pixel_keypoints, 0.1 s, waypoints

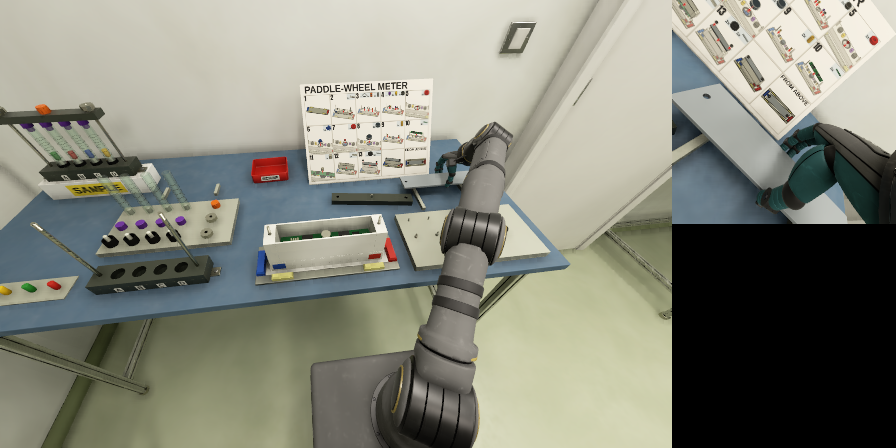R 343 -147 798, 0 68 73, -13 -73 67, 53, tips 13 7 105, 19 73 106, 5 72 105. Base. Head -7 47. Camera 530, 0 -68 -73

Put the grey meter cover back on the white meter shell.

R625364384613431401605414394t501518498i499491500m501490499 B500500500 E503500
